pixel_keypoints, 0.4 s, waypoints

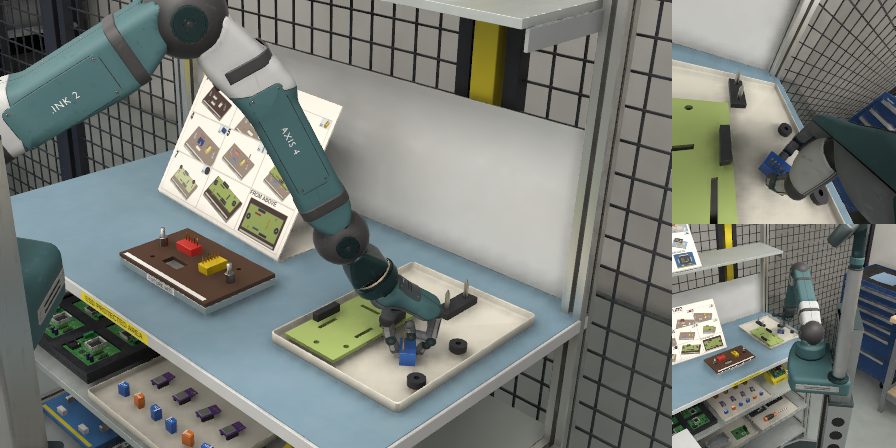R 108 181 1342, -6 81 58, 100 5 3, 11, tips 16 28 124, 15 65 125, 7 44 70. Base. Camera 1608, 1 -91 -42

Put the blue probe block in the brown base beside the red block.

R580585499560677499583680500t500498500i500503500m500500502 B500500500
